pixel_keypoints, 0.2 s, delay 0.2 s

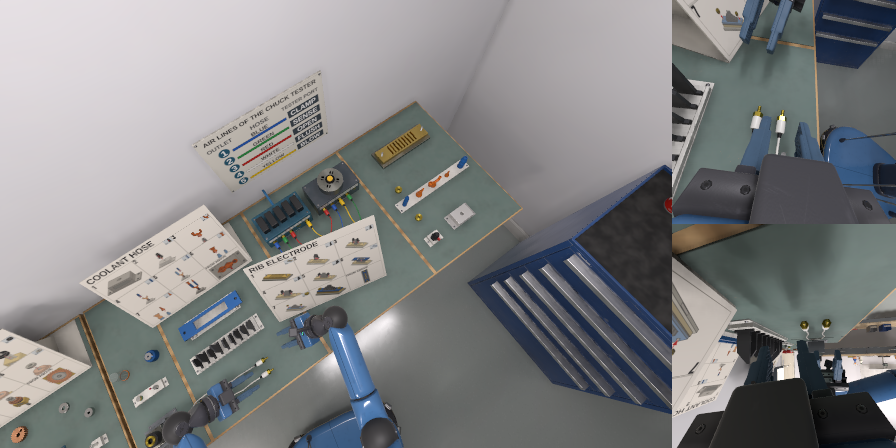R -170 378 1029, -75 44 49, 41 89 -19, 32. L -266 500 988, 68 -18 71, 53 79 -30, 32. Base. Camera 1157, -5 -33 -94

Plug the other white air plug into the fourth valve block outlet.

R473654501445658501451681501 L384762523423742521416718521
